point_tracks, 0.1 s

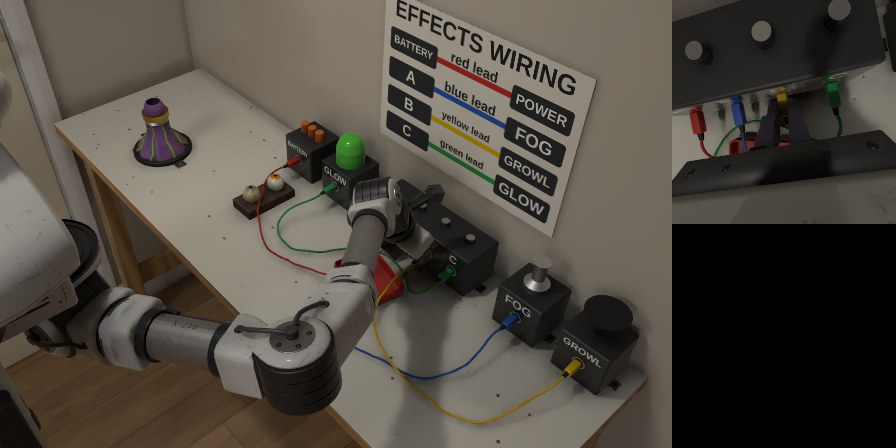R 153 56 1235, 39 42 82, 65 50 -57, 12. Base. Camera 923, -1 -75 -67
0: (397.3, 226.3, 1.137)
1: (411.8, 249.0, 1.244)
2: (424.2, 258.1, 1.226)
base: (0.000, 0.000, 0.000)

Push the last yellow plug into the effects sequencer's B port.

0: (397.1, 226.9, 1.136)
1: (408.2, 247.8, 1.247)
2: (426.0, 261.0, 1.221)
